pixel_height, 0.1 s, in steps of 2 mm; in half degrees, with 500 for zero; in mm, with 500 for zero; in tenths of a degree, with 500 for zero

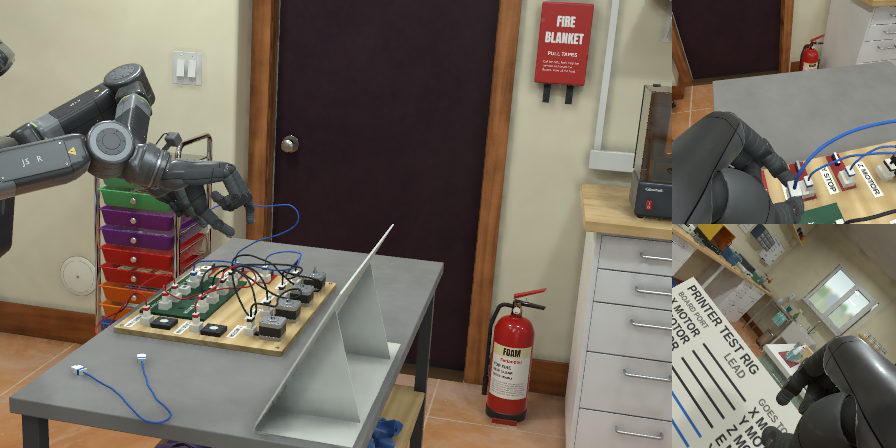R -132 348 1328, 55 84 1, 81 -53 26, 10, tips 15 29 124, 15 65 125, 6 43 74, -10 40 66, -21 39 59. L -257 487 1864, 61 78 -13, -21 -1 -98, 3, tips 15 -34 124, 16 -59 126, 7 -45 63, -10 -43 56, -22 -42 51. Base. Camera 1498, 1 25 97, 100 -5 0

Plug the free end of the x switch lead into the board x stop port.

R237222575500500500500t500500500i500500500m500500500r500500500l500500500 L199243479500500500497t502496499i500505498m500501501r500501501l500500500 B500500500
